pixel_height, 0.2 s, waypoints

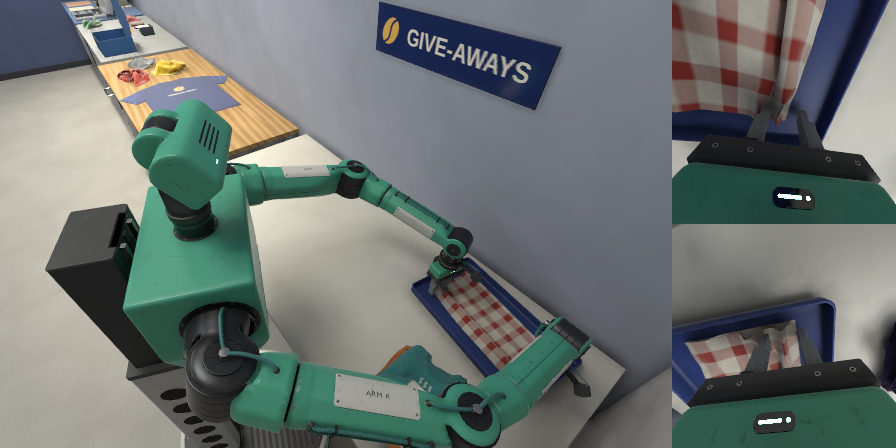R 496 921 370, -9 100 -5, -87 -10 -48, 40. L 332 923 669, -9 99 -5, -87 -10 -48, 40. Base. Camera 950, 0 69 73, 100 0 0

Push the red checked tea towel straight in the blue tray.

R523381028502500498500 L436287027501500497500 B500500500
